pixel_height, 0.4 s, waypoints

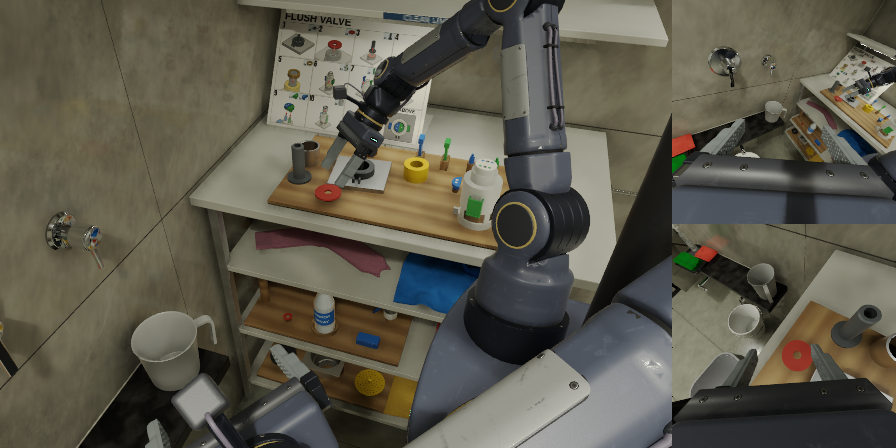R -10 617 934, -55 78 -28, -35 9 93, 76. L -104 412 269, -42 44 80, 83 -17 53, 110. Base. Camera 707, -1 63 78, 100 1 0

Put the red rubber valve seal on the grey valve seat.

R330177064513498498500 L222396295 B500500501
